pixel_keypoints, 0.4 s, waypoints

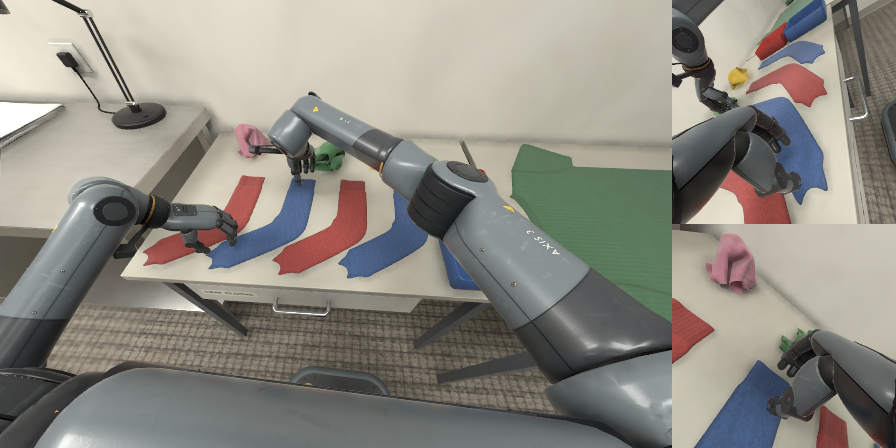R -109 -152 702, 1 62 79, 7 -78 62, 41, tips 16 18 124, 26 75 125, 6 74 125, -15 75 121. L -285 48 550, 0 61 79, -87 39 -30, 41, tips 17 -18 124, 26 -75 125, 6 -74 125, -15 -75 121. Base. Head 6 52. Camera 1314, 0 -62 -79

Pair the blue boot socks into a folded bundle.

R458382531462440532465424523t500502500i500498500m500499500r500498500 L364492528375544526397532519t500493499i500505499m500501500r500502500 B500500500 E499500
